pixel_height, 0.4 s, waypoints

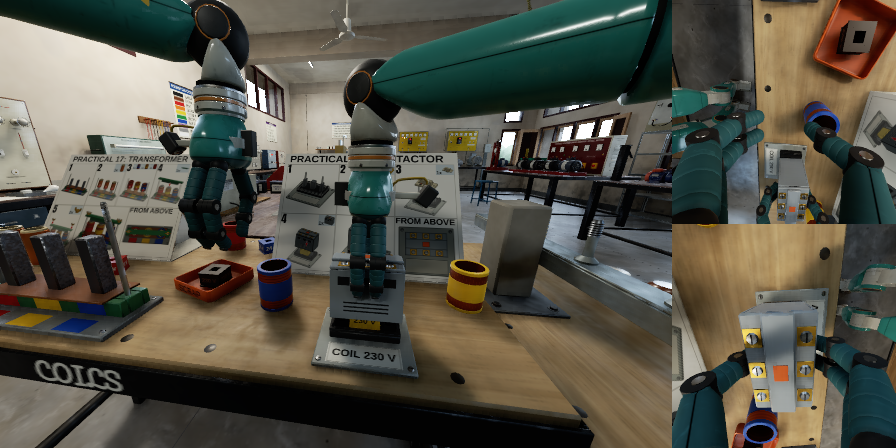R 44 160 298, 0 100 -4, -14 -4 -99, 51, tips 0 -36 146, 12 33 145, -12 33 146. L -147 96 306, -3 100 -7, 14 7 99, 44, tips 0 31 145, 12 -29 146, -12 -30 146. Base. Camera 250, 0 27 96, 100 0 0

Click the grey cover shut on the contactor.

R365281081500500500485t500534490i500473492m500474492 L229231153501500499501t500500500i500500500m500500500 B499500500
